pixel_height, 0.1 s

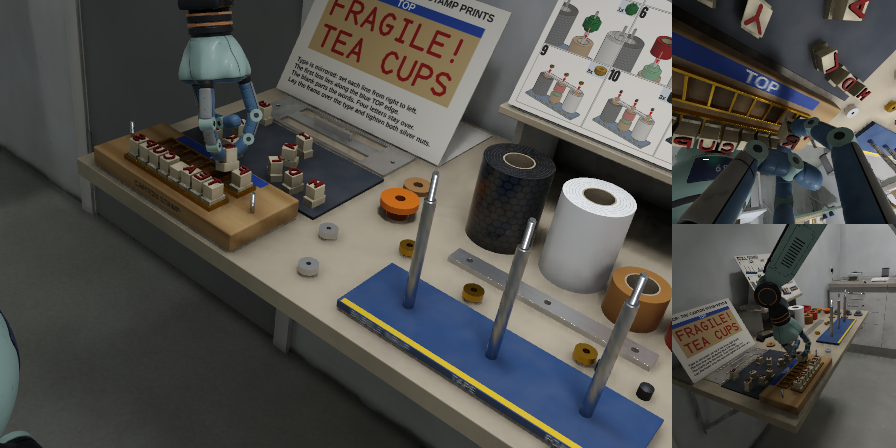R -98 512 920, 17 93 -31, 73 -33 -60, 27, tips 0 28 102, 16 9 146, -16 9 146. Base. Camera 589, 6 56 83, 99 -11 0

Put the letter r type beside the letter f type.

R222149075499499499485t500500500i492499497m507499497
